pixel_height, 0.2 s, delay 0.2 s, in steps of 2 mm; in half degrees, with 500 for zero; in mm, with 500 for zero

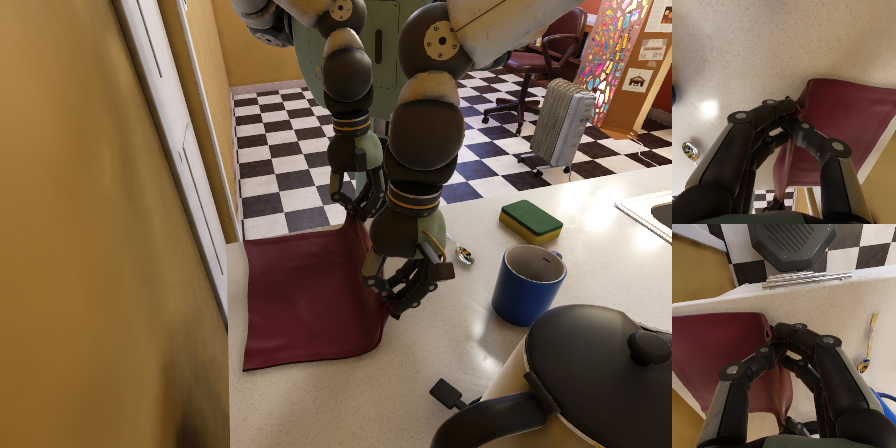R 27 393 564, 7 100 -3, 98 -7 20, 2, tips 0 -9 145, 23 -1 145, 0 11 148, -23 1 145. L 68 393 355, -7 100 -1, -98 -7 -19, 1, tips 0 10 145, 23 3 144, 0 -8 148, -23 1 146. Camera 1372, -2 61 79, 100 4 0

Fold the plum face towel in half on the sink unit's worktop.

R357206490500500500498t500512494i500499500m500490497r500498499 L394292490500500501499t500488495i500500500m500511496r500502499
